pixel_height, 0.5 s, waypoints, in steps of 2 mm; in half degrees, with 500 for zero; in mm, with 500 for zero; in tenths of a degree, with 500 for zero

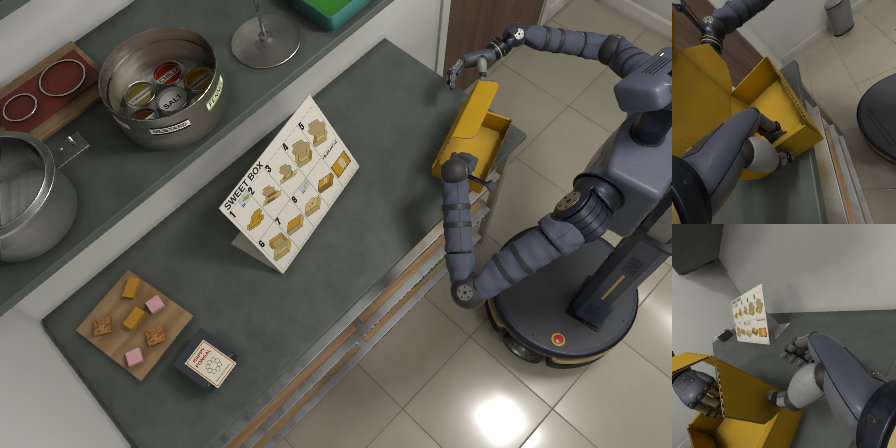R 267 1437 1175, -30 40 -87, -95 -10 28, 55, tips 15 13 125, 21 83 125, 4 83 125, -13 83 122, -27 85 109. L 248 1532 907, -4 100 3, -46 1 -89, 5, tips 15 -37 125, 22 -57 126, 2 -57 124, -10 -38 57, -21 -37 55. Base. Camera 2392, -8 89 45, 100 9 0

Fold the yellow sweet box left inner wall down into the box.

R464090478505503508509t502490499m500501500r500500500l500500500 L463182422497500496495t501481493i500502499m500502498r500501507l501500500 B500500500
